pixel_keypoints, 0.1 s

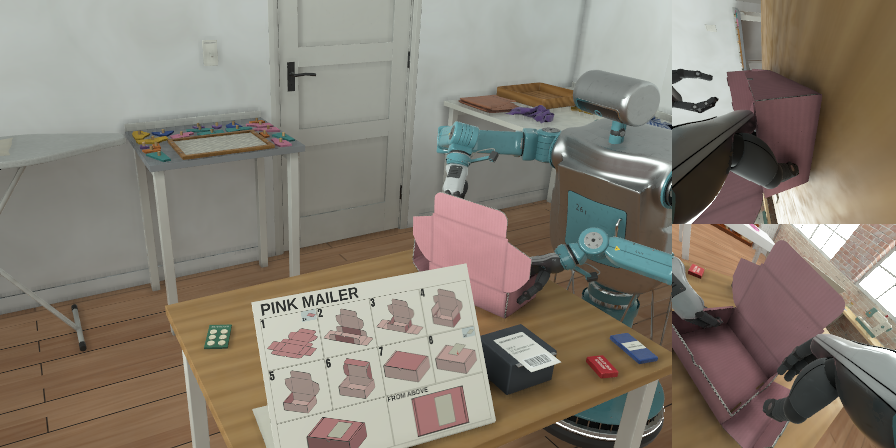R 321 -20 1621, 5 93 37, -47 35 -81, 40, tips 15 19 124, 21 74 125, 4 74 126. L 446 180 1489, -57 81 -16, 65 31 -70, 4, tips 15 -36 124, 21 -55 125, 4 -54 125. Base. Camera 801, 1 -91 -41

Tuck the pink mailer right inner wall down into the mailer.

R613420517616480510612488512t500500500i500500500m500500500 L703549499678608504673604501t503475489i499516492m501508496 B500500500
